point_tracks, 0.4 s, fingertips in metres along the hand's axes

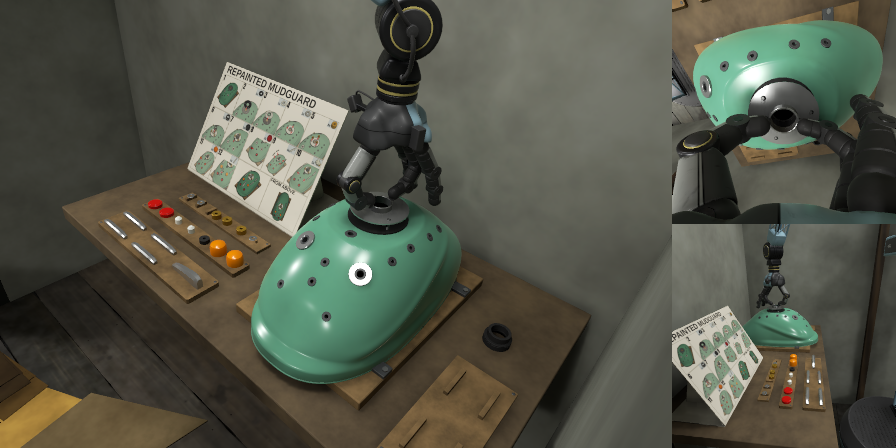R 75 -39 775, -7 82 57, 83 -27 48, 32, tips 0 -29 158, 30 95 176, 0 26 160, -30 95 176. Base. Camera 626, 7 -82 -57
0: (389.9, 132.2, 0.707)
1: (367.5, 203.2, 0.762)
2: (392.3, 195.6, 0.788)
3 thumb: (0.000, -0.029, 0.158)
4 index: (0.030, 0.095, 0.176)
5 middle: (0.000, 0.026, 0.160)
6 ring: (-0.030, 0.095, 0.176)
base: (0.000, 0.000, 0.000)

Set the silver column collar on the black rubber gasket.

0: (390.1, 132.8, 0.705)
1: (371.3, 202.7, 0.765)
2: (389.2, 197.2, 0.783)
3 thumb: (0.000, -0.024, 0.156)
5 middle: (0.000, 0.019, 0.157)
